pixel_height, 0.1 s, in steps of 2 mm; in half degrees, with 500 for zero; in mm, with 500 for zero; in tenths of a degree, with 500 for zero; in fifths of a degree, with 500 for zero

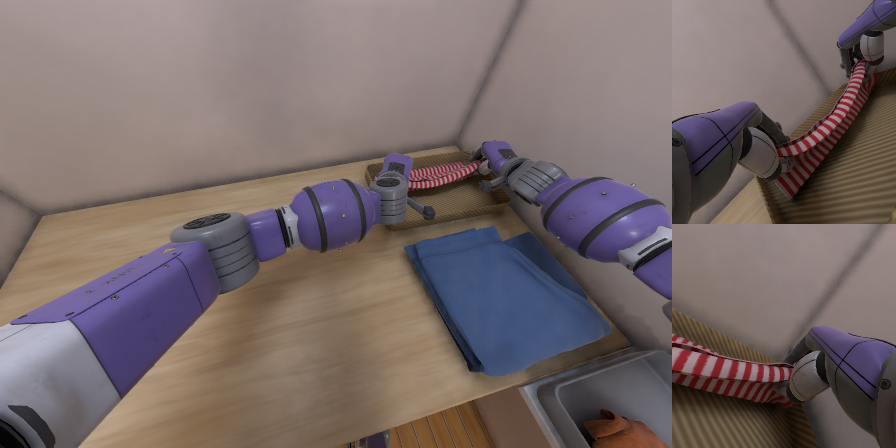R 386 451 521, 2 87 49, 3 -49 87, 0, tips 15 40 123, 21 55 125, 4 55 125, -12 50 121. L 163 449 462, 14 87 47, -25 49 -84, 0, tips 16 -40 123, 24 -55 125, 6 -55 124, -10 -43 56. Base. Head 0 54. Camera 1315, 0 81 58, 100 0 0

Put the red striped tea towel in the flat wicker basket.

R473169428497500501500t501513495i499491496m500497499r500500501 L397184429497500501499t501488495i498507497m499506497r500500500 B500500500 E500500
